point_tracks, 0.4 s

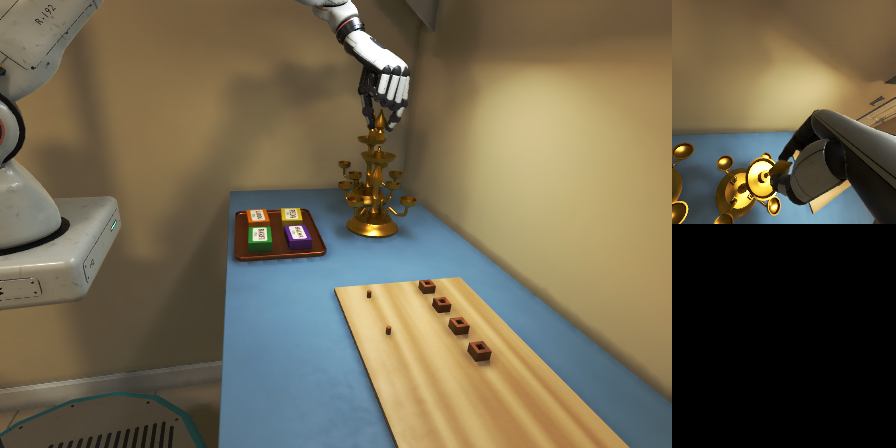R 106 -240 885, -4 93 38, 88 21 -42, 11, tips 22 44 177, 22 88 178, 9 64 89, -15 61 79, -31 59 73. Base. Camera 392, 5 -92 -39
0: (384.9, 65.6, 0.839)
1: (374.3, 120.3, 0.891)
2: (386.4, 121.5, 0.878)
3: (0.022, 0.044, 0.177)
4: (0.022, 0.088, 0.178)
5: (0.009, 0.064, 0.089)
6: (-0.015, 0.061, 0.079)
7: (-0.031, 0.059, 0.073)
base: (0.000, 0.000, 0.000)

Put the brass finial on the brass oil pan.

0: (385.0, 68.0, 0.841)
1: (376.7, 122.6, 0.891)
2: (384.6, 123.5, 0.883)
3: (0.023, 0.060, 0.173)
4: (0.024, 0.072, 0.173)
7: (-0.030, 0.059, 0.073)
